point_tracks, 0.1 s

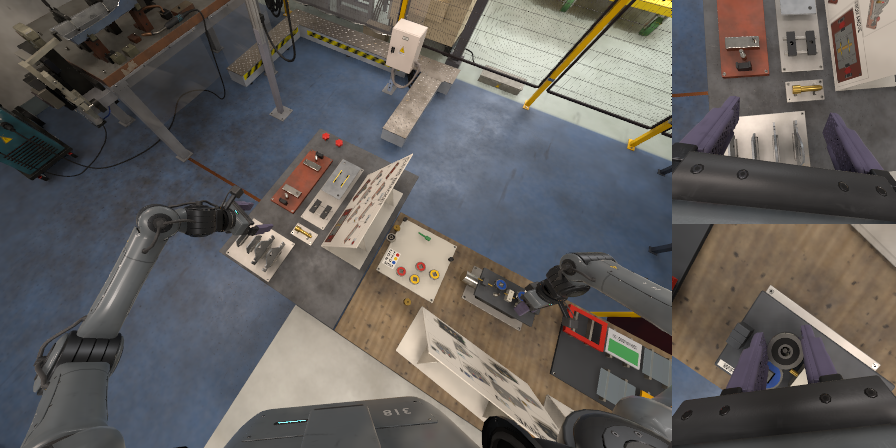R 659 295 778, 8 66 75, -97 22 -8, 38. L -256 -23 740, 38 -7 92, 69 68 -23, 94. Camera 931, 0 -36 -93
0: (546.2, 293.6, 0.688)
1: (532.1, 305.9, 0.781)
2: (517.0, 310.1, 0.776)
10: (227.6, 217.9, 0.629)
11: (268.2, 227.9, 0.727)
12: (247.0, 204.6, 0.753)

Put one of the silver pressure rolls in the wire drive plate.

0: (544.3, 293.8, 0.695)
1: (525.7, 307.4, 0.786)
2: (520.6, 308.8, 0.784)
10: (227.7, 217.9, 0.629)
11: (268.3, 227.9, 0.727)
12: (247.0, 204.6, 0.753)
